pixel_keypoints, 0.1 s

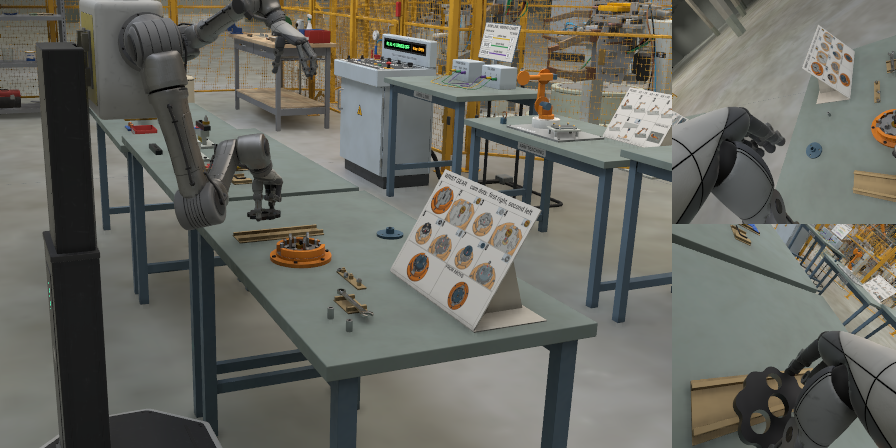R -204 -36 2452, -3 96 29, 35 -26 90, 63, tips 10 -3 134, 17 104 136, 7 49 68, -11 47 60. L -134 -457 2549, -2 96 28, -89 -14 43, 104, tips 9 10 133, 25 -112 135, 6 -113 135, -11 -113 131. Base. Camera 743, 2 -96 -28

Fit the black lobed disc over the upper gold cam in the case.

R439418482430484487446476479t502537500i501464500m500500500r500500500 L455209500437269500472273500 B500500500
